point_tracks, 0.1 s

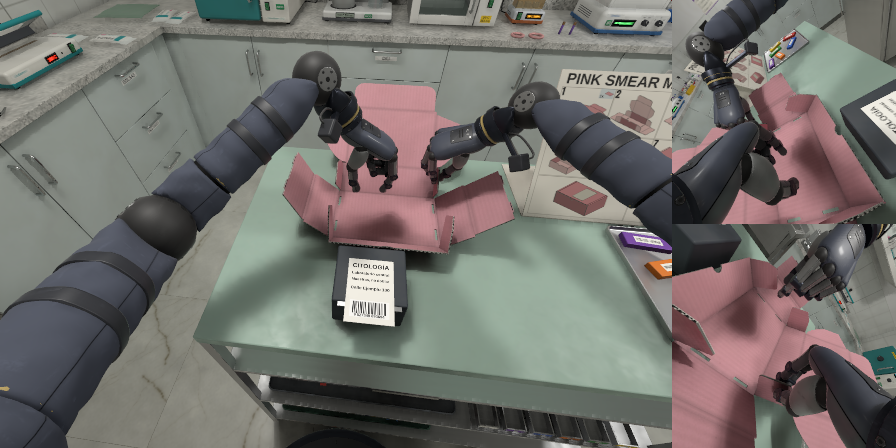R 228 -108 677, 4 45 89, -99 -13 11, 0, tips 17 40 124, 25 52 126, 6 52 125, -10 43 56, -22 42 51. L 67 -73 589, -5 67 74, -100 -1 -6, 22, tips 15 -21 124, 15 -73 125, 6 -44 74, -10 -41 66, -21 -39 60. Base. Head 0 49. Camera 1380, 0 -66 -75
0: (453.0, 137.5, 0.570)
1: (441.2, 175.4, 0.676)
2: (432.1, 174.5, 0.679)
3: (0.017, 0.040, 0.124)
4: (0.025, 0.052, 0.126)
5: (0.006, 0.052, 0.125)
6: (-0.010, 0.043, 0.056)
7: (-0.022, 0.042, 0.051)
10: (378.8, 130.5, 0.500)
11: (358.4, 185.4, 0.588)
12: (379.9, 185.8, 0.591)
13: (0.015, -0.021, 0.124)
14: (0.015, -0.073, 0.125)
15: (0.006, -0.044, 0.074)
16: (-0.010, -0.041, 0.066)
17: (-0.021, -0.039, 0.060)
base: (0.000, 0.000, 0.000)
head: (0.002, 0.854)

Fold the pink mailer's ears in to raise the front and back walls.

0: (453.0, 137.5, 0.570)
1: (441.2, 175.4, 0.676)
2: (432.1, 174.4, 0.678)
3: (0.020, 0.070, 0.108)
4: (0.018, 0.032, 0.116)
5: (0.005, 0.041, 0.119)
6: (-0.011, 0.042, 0.056)
7: (-0.021, 0.041, 0.051)
10: (386.9, 141.5, 0.524)
11: (362.5, 192.9, 0.611)
12: (390.5, 192.9, 0.615)
13: (0.015, -0.008, 0.124)
14: (0.015, -0.085, 0.125)
head: (0.003, 0.852)
